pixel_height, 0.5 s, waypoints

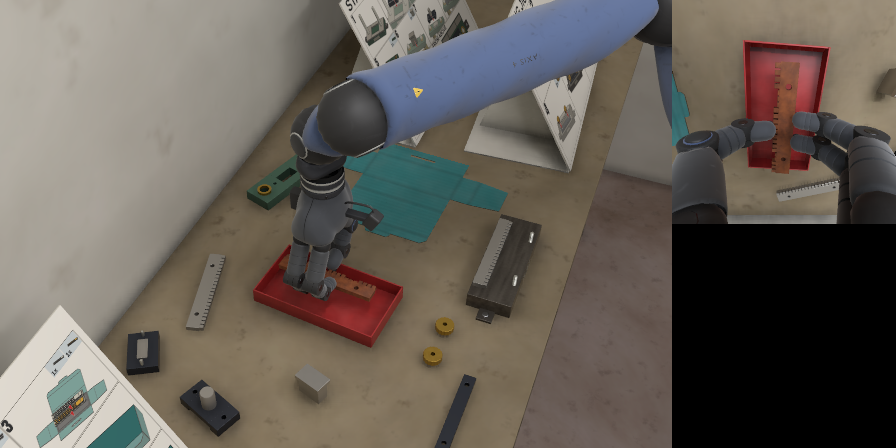R -26 931 860, 1 100 0, -46 0 -89, 18, tips 0 -22 159, 15 19 160, -15 19 160. Base. Camera 987, -1 69 72, 100 1 0

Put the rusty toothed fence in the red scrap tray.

R326283037500500500486t500514491i500490496m500489495 B500500500
